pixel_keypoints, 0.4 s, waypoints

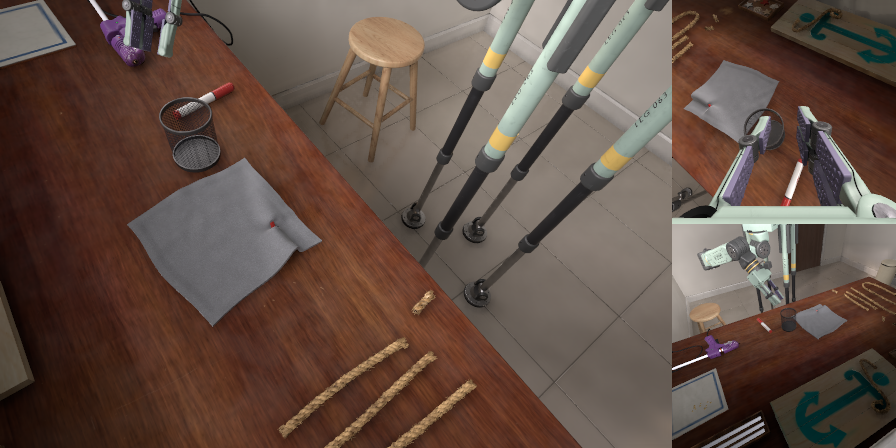R -265 -267 572, -27 92 29, -94 -32 14, 32. Camera 1312, 10 -53 -84

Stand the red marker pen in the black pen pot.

R325118513338243557310226566
